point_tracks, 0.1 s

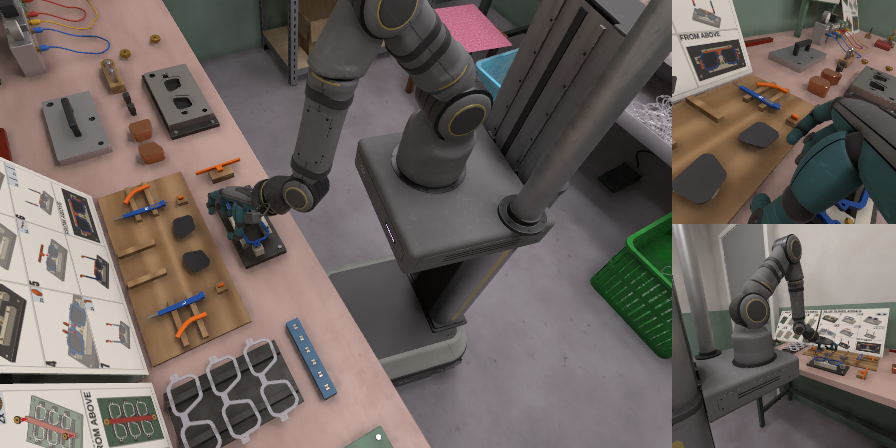R -222 2 842, -51 71 49, -64 -69 33, 35, tips 13 6 96, 13 72 97, 5 36 62. Base. Camera 1580, 9 -57 -82
0: (245.2, 176.5, 0.784)
1: (227.3, 234.1, 0.833)
2: (211.2, 214.0, 0.851)
3: (0.013, 0.006, 0.096)
4: (0.013, 0.072, 0.097)
5: (0.005, 0.036, 0.062)
base: (0.000, 0.000, 0.000)

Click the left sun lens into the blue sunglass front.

0: (236.0, 176.5, 0.776)
1: (224.4, 233.9, 0.833)
2: (206.4, 219.0, 0.842)
3: (0.013, 0.015, 0.095)
4: (0.014, 0.065, 0.095)
5: (0.005, 0.036, 0.061)
